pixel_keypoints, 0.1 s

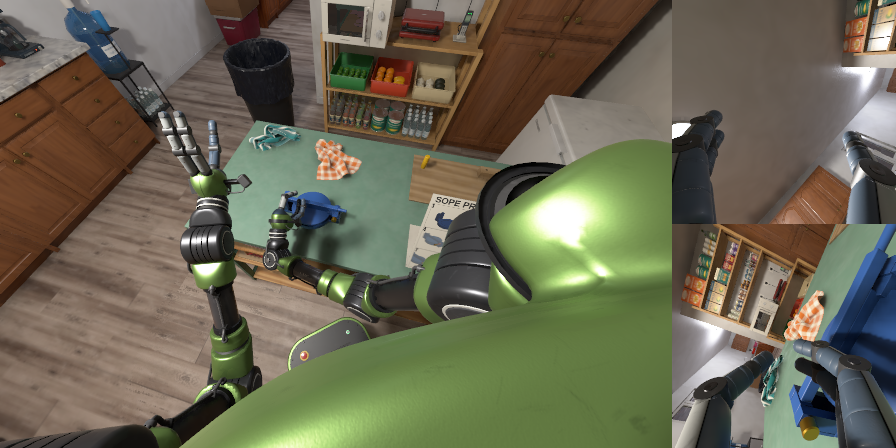R -145 -96 843, 39 -76 53, 41 65 64, 22, tips 0 -20 146, 12 19 147, -12 19 147. L -271 -193 436, -6 -94 -34, -8 -34 94, 126, tips 0 75 145, 12 -74 147, -12 -74 147. Base. Camera 818, 0 -50 -87

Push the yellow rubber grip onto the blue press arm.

R465475497480434490483450506t500500500i500500500m500500500 L376442500i500500500m500500500 B500500500
